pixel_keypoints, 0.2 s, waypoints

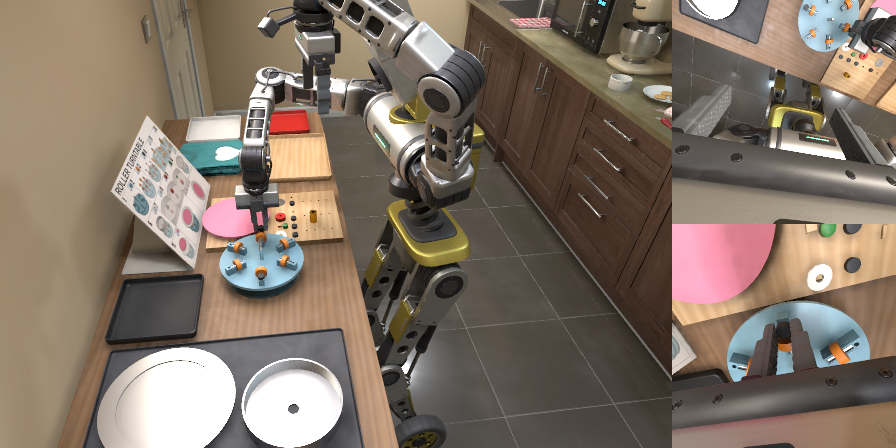R -206 4 1370, 0 80 60, 99 -7 9, 15. L -39 -243 939, 0 80 60, -27 -58 77, 110. Base. Camera 921, 0 -80 -60

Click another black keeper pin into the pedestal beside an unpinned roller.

R420447501421503502428501501 L477207500 B500500500
